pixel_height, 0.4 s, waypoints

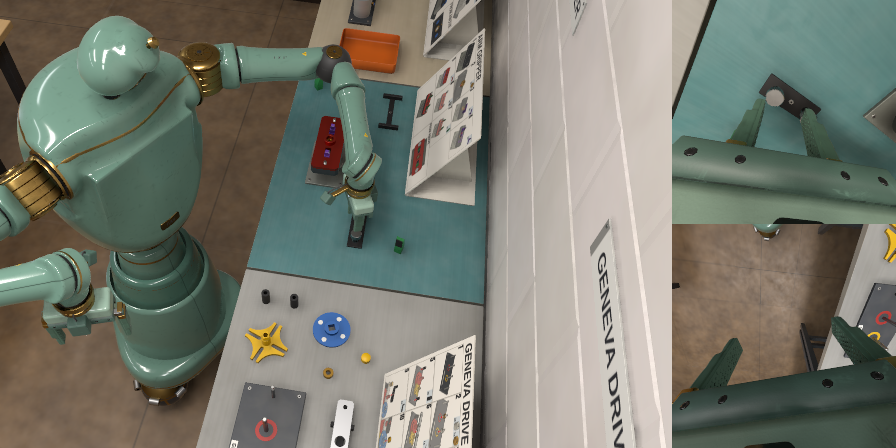R -410 1129 535, 0 100 0, 98 0 18, 110. L 100 1319 951, -1 100 1, -25 -1 97, 46. Base. Camera 1407, 3 82 58, 100 -4 0

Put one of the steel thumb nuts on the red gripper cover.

R093331278500500500500 L356223079499498499500 B500500500
